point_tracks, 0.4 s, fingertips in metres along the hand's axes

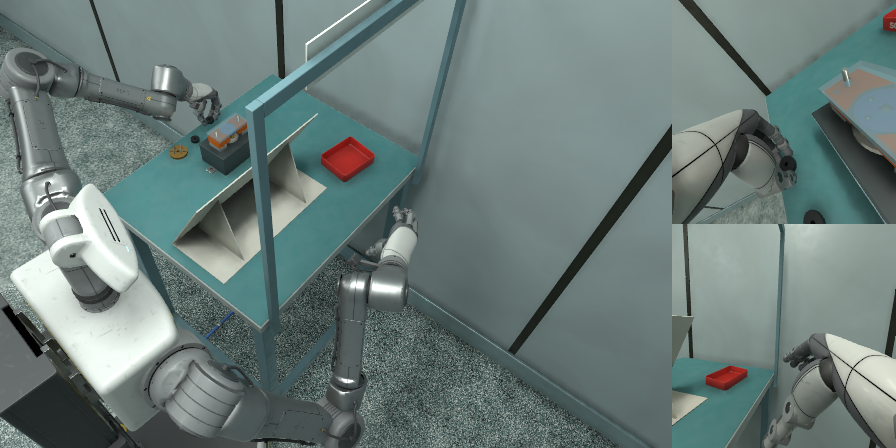R 114 18 1312, -25 -13 96, 64 -77 5, 104, tips 9 -10 133, 25 112 135, 7 113 135, -11 113 131. L -391 -324 1682, -5 60 80, -55 66 -52, 18, tips 16 -33 134, 26 -69 135, 6 -67 136, -11 -47 60. Base. Camera 1220, 5 -60 -80
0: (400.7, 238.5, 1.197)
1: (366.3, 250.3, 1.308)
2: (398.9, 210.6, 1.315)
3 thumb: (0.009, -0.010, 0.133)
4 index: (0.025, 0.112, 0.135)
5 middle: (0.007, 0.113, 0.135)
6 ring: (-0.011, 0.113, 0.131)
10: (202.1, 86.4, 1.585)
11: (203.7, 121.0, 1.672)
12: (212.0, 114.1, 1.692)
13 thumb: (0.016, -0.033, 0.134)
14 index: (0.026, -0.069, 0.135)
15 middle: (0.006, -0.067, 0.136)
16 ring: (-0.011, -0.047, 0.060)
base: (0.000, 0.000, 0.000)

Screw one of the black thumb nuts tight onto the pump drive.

0: (400.6, 238.5, 1.196)
1: (366.3, 250.3, 1.308)
2: (398.9, 210.6, 1.314)
10: (201.6, 63.4, 1.511)
11: (205.9, 99.6, 1.601)
12: (209.6, 94.9, 1.614)
13 thumb: (0.017, -0.050, 0.129)
14 index: (0.025, -0.061, 0.133)
15 middle: (0.006, -0.059, 0.132)
